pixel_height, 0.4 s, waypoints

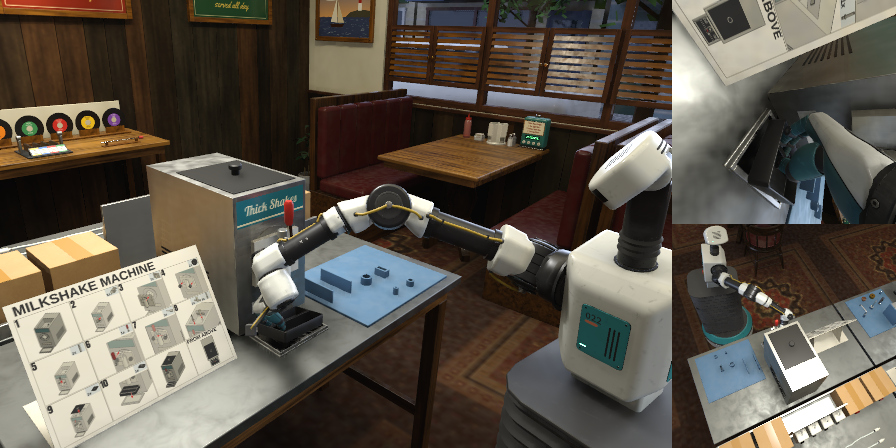R -126 714 1093, 38 84 39, -76 5 64, 2, tips 17 38 124, 27 54 125, 9 56 125, -10 43 56, -22 42 51. Base. Camera 759, 1 36 93, 100 -3 0

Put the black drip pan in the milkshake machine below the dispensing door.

R277324044500500500498t504533483i493484492m496484491r500500500l501499501 B500500500
